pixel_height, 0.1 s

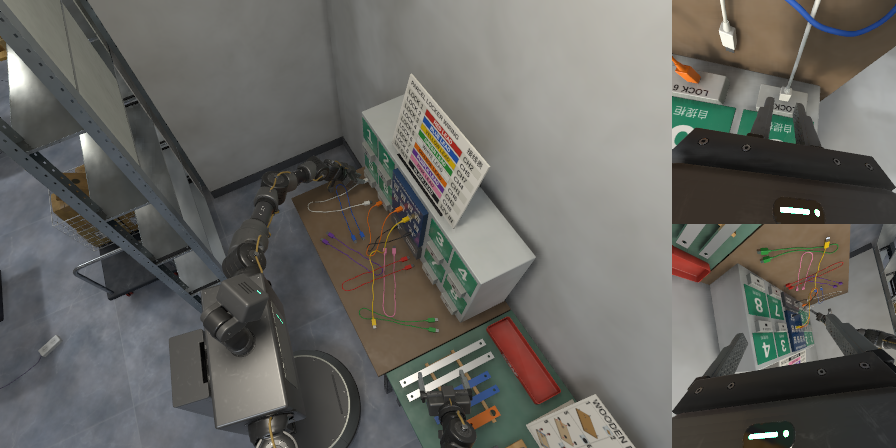R 180 1324 222, -3 57 82, -100 0 -4, 110. L -45 1556 1121, 62 74 28, -40 -1 91, 28. Base. Camera 1643, -9 86 49, 100 10 0

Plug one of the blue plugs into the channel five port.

R440375319 L357178107500508500500 B500500500
